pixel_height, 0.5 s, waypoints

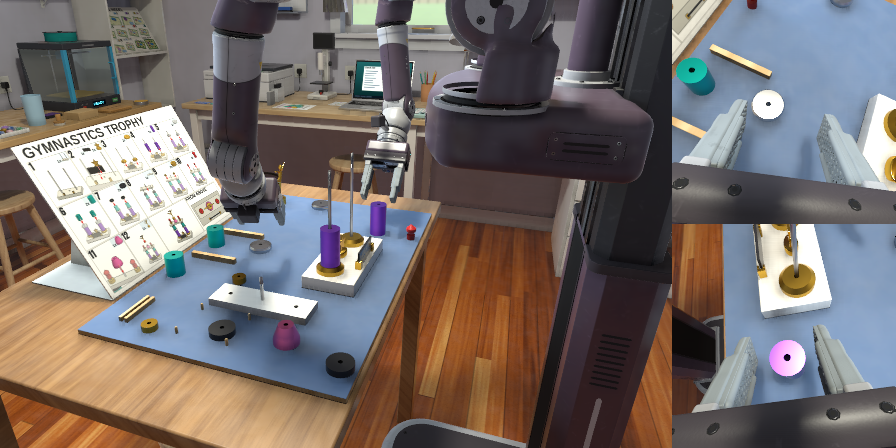R 93 367 1000, -24 71 -66, -94 0 33, 54. L -145 365 869, 5 71 70, 100 0 -6, 68. Base. Camera 471, 0 40 92, 100 0 0

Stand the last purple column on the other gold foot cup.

R378193103499500499500 L258223067500492500500 B500500500
